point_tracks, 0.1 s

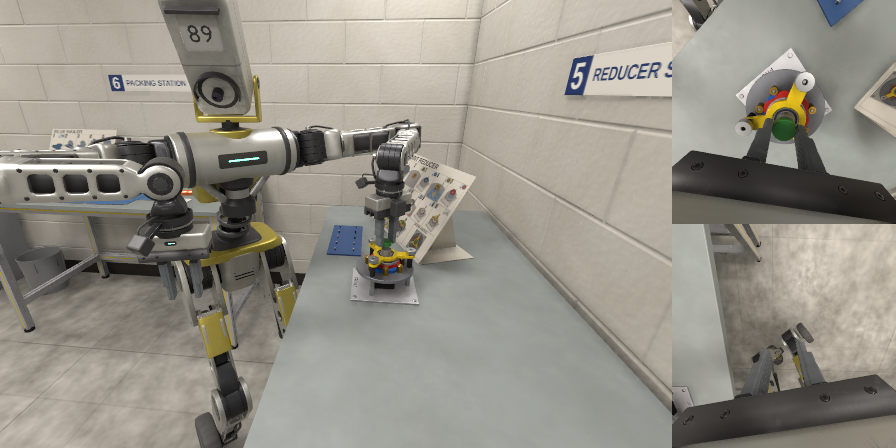R -275 122 590, -1 93 38, -99 6 -15, 34. L 126 40 822, -1 93 38, 83 -20 51, 31. Base. Camera 485, 1 -93 -38
0: (172.3, 229.2, 0.545)
1: (200.1, 288.3, 0.595)
2: (168.6, 290.9, 0.586)
10: (387.9, 193.3, 0.776)
11: (392.1, 236.4, 0.835)
12: (377.0, 241.0, 0.809)
base: (0.000, 0.000, 0.000)

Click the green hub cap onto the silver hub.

0: (172.3, 229.3, 0.545)
1: (200.1, 288.4, 0.594)
2: (168.6, 291.0, 0.586)
10: (388.6, 194.4, 0.778)
11: (391.2, 237.7, 0.834)
12: (379.2, 241.4, 0.814)
